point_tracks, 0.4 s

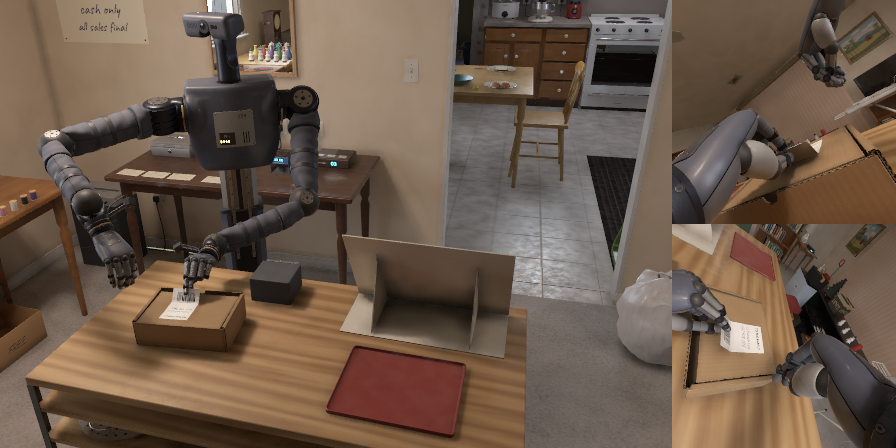R -526 145 1541, 9 92 38, 71 21 -67, 0, tips 14 61 117, 22 45 123, 4 49 124, -13 51 122, -27 53 110. L -395 179 1608, -11 86 -50, 1 50 87, 0, tips 15 -42 123, 17 -52 125, 6 -45 63, -10 -43 56, -22 -42 51. Base. Camera 945, -3 -90 -43
0: (117.8, 236.9, 1.496)
1: (126.5, 278.8, 1.548)
2: (130.3, 281.0, 1.535)
3: (0.014, 0.061, 0.117)
4: (0.022, 0.045, 0.123)
5: (0.004, 0.049, 0.124)
6: (-0.013, 0.051, 0.122)
7: (-0.027, 0.053, 0.110)
10: (196.5, 250.5, 1.667)
11: (187.3, 291.9, 1.616)
12: (185.6, 288.9, 1.599)
13: (0.015, -0.042, 0.123)
14: (0.017, -0.052, 0.125)
15: (0.006, -0.045, 0.063)
16: (-0.010, -0.043, 0.056)
17: (-0.022, -0.042, 0.051)
base: (0.000, 0.000, 0.000)

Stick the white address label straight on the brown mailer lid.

0: (149.2, 255.1, 1.494)
1: (156.9, 296.5, 1.546)
2: (161.5, 298.5, 1.534)
3: (0.019, 0.073, 0.110)
4: (0.019, 0.034, 0.118)
5: (0.005, 0.042, 0.121)
7: (-0.028, 0.053, 0.110)
10: (195.7, 250.4, 1.666)
11: (187.2, 291.9, 1.615)
12: (185.8, 288.9, 1.598)
13: (0.019, -0.058, 0.117)
14: (0.020, -0.033, 0.117)
16: (-0.011, -0.043, 0.056)
17: (-0.021, -0.041, 0.052)
